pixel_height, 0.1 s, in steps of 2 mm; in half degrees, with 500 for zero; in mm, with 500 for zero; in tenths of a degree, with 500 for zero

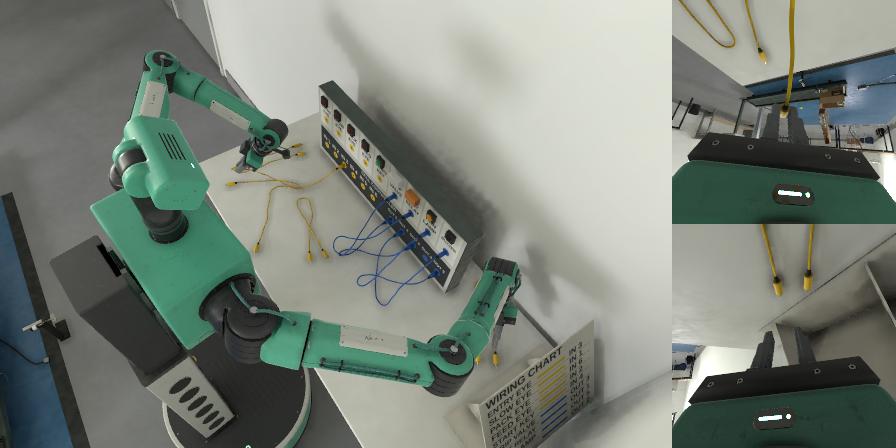R 420 1220 449, -9 77 -63, 99 0 -13, 30. L -316 1153 1026, -64 77 3, -5 0 -100, 13. Base. Camera 2127, 0 82 57, 100 0 0

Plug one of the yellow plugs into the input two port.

R486342453500500500500 L239164495500516500487 B500500500
